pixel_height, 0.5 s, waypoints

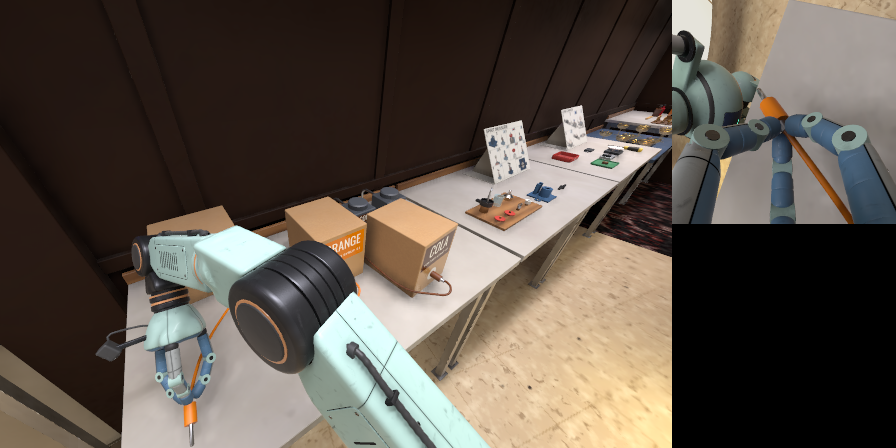R -256 481 195, 28 73 -63, -30 68 66, 6, tips 0 -12 145, 10 4 146, -9 3 146. Base. Camera 564, 0 55 83, 100 0 0

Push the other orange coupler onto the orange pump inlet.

R203402090501435501494t500501499i494499498m507498496
